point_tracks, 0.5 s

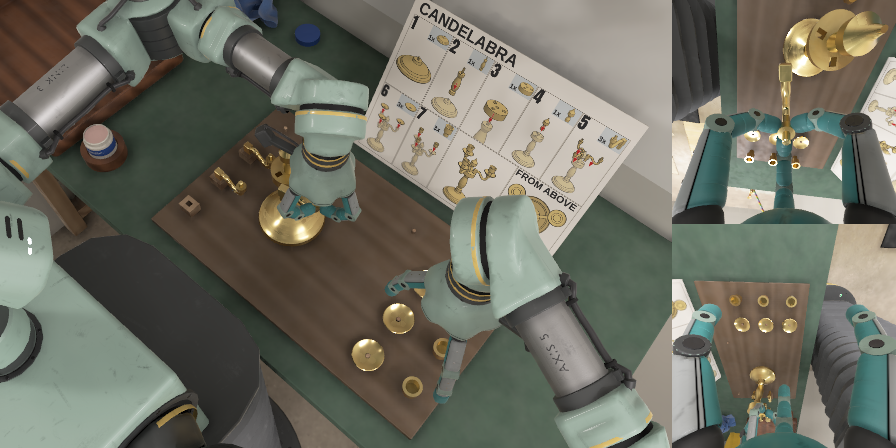R 135 127 776, -3 47 88, -93 30 -20, 142, tips 0 -82 147, 70 41 146, -71 41 147. L -27 -23 923, -9 44 89, 0 -90 44, 11, tips 0 17 132, 11 -6 132, -11 -6 131. Base. Camera 1011, 3 -47 -88
0: (467.0, 289.1, 0.670)
1: (504.3, 304.7, 0.792)
2: (385.1, 349.3, 0.760)
3: (0.000, -0.082, 0.147)
4: (0.070, 0.041, 0.146)
5: (-0.071, 0.041, 0.147)
10: (322.7, 164.0, 0.815)
11: (316.4, 197.6, 0.930)
12: (316.2, 216.8, 0.916)
13: (0.000, 0.017, 0.132)
14: (0.011, -0.006, 0.132)
15: (-0.011, -0.006, 0.131)
base: (0.000, 0.000, 0.000)

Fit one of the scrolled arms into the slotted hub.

0: (467.5, 289.9, 0.670)
1: (504.6, 305.3, 0.792)
2: (385.4, 349.9, 0.760)
4: (0.071, 0.041, 0.146)
5: (-0.071, 0.041, 0.146)
10: (351.7, 134.9, 0.832)
11: (341.9, 174.3, 0.944)
12: (342.4, 186.0, 0.936)
13: (0.000, 0.006, 0.125)
14: (-0.005, 0.004, 0.118)
15: (0.004, 0.002, 0.120)
